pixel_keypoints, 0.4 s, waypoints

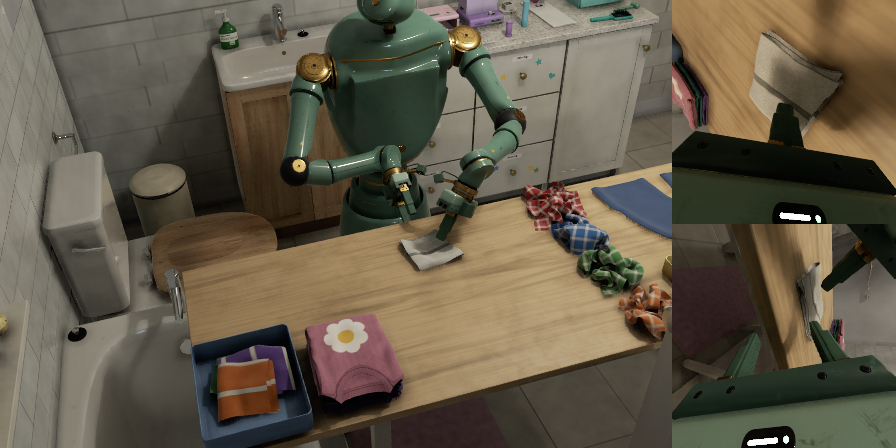R 214 -20 2007, 29 86 -42, 6 -45 -89, 70. L 285 31 1876, -42 88 20, 69 17 70, 0. Base. Camera 1243, -7 -78 -62

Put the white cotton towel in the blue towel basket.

R559437501 L625464506607524507601521504 B500500500
